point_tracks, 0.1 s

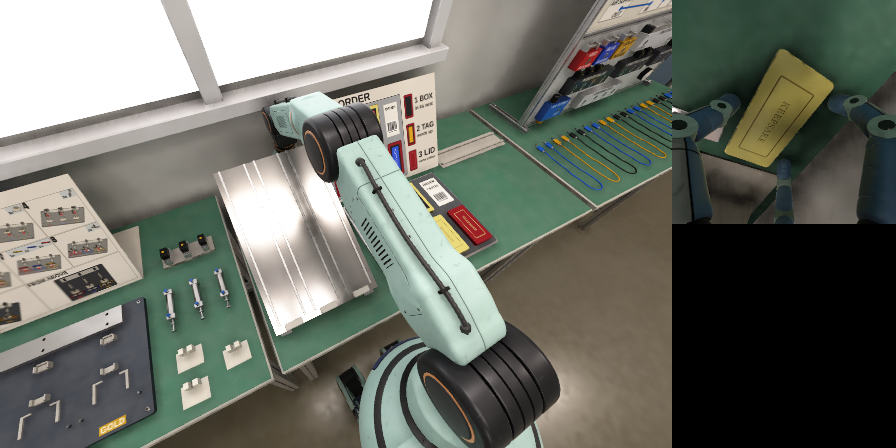R -152 -144 915, -3 52 85, -42 -78 46, 99, tips 0 -58 147, 50 29 147, -50 29 147. Base. Head -28 56. Camera 1516, 0 -56 -83
0: (285.5, 154.1, 0.813)
1: (296.3, 193.1, 0.888)
2: (284.2, 168.1, 0.943)
3: (0.000, -0.058, 0.147)
4: (0.050, 0.029, 0.147)
5: (-0.050, 0.029, 0.147)
base: (0.000, 0.000, 0.000)
head: (-0.490, 0.977)

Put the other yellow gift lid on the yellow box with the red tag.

0: (285.6, 154.9, 0.814)
1: (296.6, 194.0, 0.888)
2: (284.6, 169.3, 0.944)
